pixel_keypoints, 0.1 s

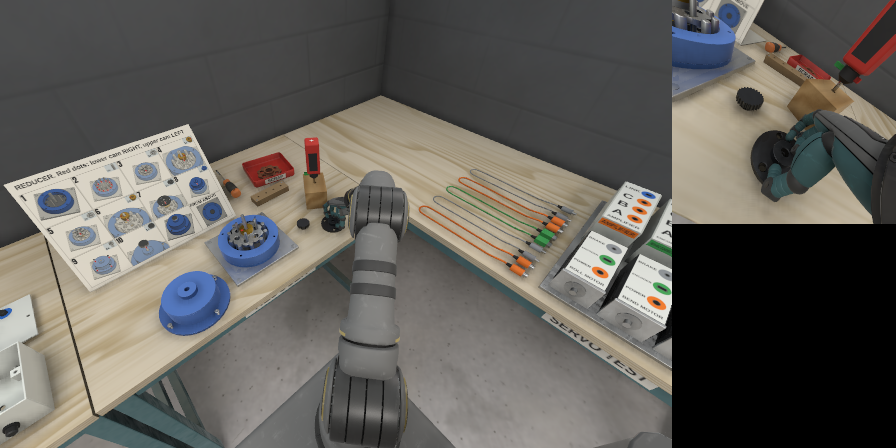R -12 -3 933, -20 79 59, -59 -57 57, 24, tips 14 14 90, 14 65 92, 5 36 62. Base. Camera 669, 0 -70 -71

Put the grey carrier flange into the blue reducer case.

R503450501498502504492493498t500500500i500500500m500500499 B500500500
